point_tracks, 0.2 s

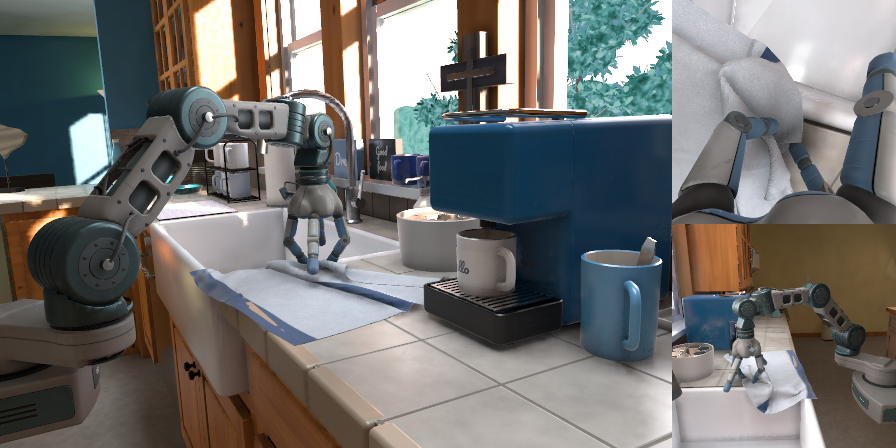R -37 75 1137, 4 98 17, 100 -4 -4, 27, tips 0 -23 157, 124 0 138, 0 23 157, -124 0 138. Camera 285, -5 -98 -17
0: (313.9, 201.8, 1.117)
1: (305.4, 260.1, 1.138)
2: (328.3, 259.3, 1.136)
3: (0.000, -0.023, 0.157)
4: (0.124, 0.000, 0.138)
5: (0.000, 0.023, 0.157)
6: (-0.124, 0.000, 0.138)

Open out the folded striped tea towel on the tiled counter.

0: (312.5, 202.4, 1.117)
1: (305.8, 260.6, 1.139)
2: (325.0, 260.0, 1.137)
3: (0.000, -0.018, 0.157)
4: (0.123, 0.000, 0.139)
5: (0.000, 0.019, 0.157)
